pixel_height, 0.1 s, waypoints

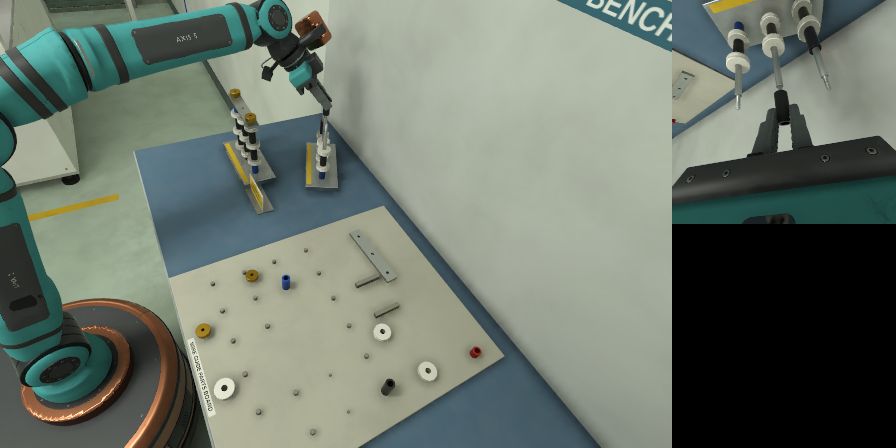R 24 482 822, 62 78 2, -4 0 100, 16. Base. Camera 701, 7 75 65, 100 -10 0

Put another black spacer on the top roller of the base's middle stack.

R325107202501501499484 B500500499
